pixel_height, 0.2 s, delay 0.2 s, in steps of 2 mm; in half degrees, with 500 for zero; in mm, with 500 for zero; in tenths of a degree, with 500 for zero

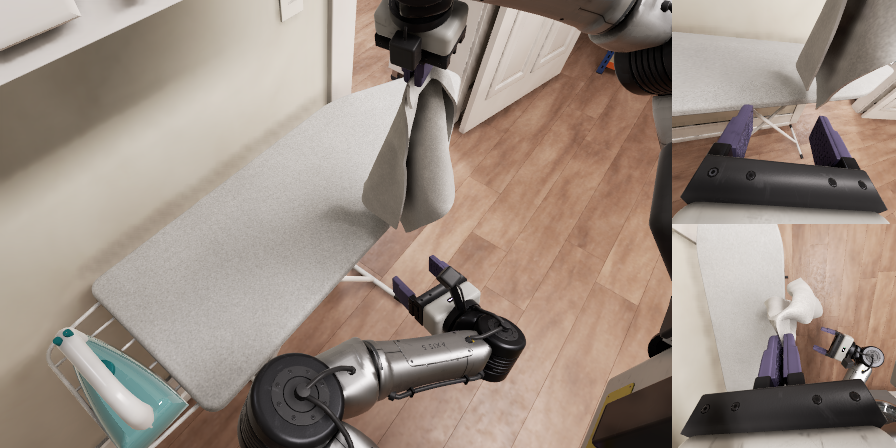R 118 334 498, 18 94 30, 86 0 -52, 4. L 157 653 356, -50 27 82, 85 -1 53, 70. Base. Camera 1640, 2 81 58, 100 -2 0

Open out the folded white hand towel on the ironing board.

R418068653500500500496 L431270491509505507500 B500500500
